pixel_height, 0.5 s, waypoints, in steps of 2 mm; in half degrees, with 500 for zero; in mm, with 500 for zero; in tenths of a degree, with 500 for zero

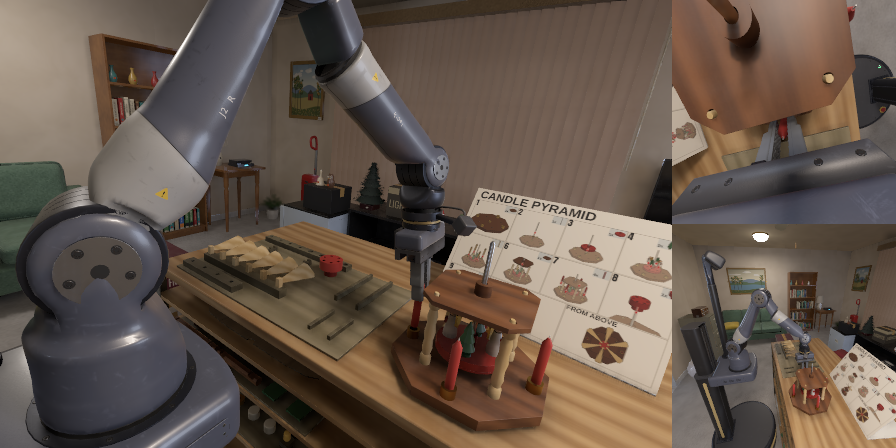R 174 287 546, 11 99 -8, -60 0 -80, 13. Base. Camera 1287, 2 30 95, 100 -7 0

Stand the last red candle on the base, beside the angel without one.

R418293497500500500496 B500500500
